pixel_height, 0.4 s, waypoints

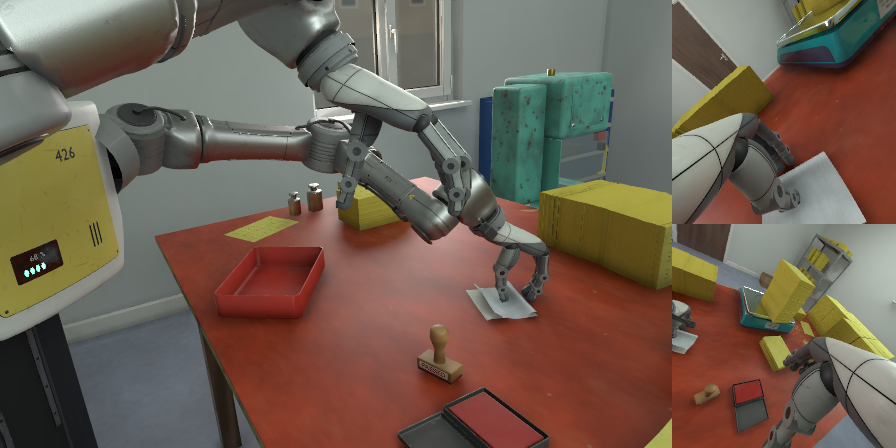R 57 154 513, 0 100 0, 95 0 -30, 104, tips 9 -10 133, 25 112 135, 7 113 135, -11 113 131. L 313 442 807, 2 100 0, -99 2 -16, 29, tips 13 -16 134, 25 -63 135, 6 -61 133, -11 -86 132. Camera 458, -3 33 94, 100 8 0

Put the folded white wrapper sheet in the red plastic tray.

R398197304500500500500 L520293014500500500501t500500500i500500500m501499502r500500500
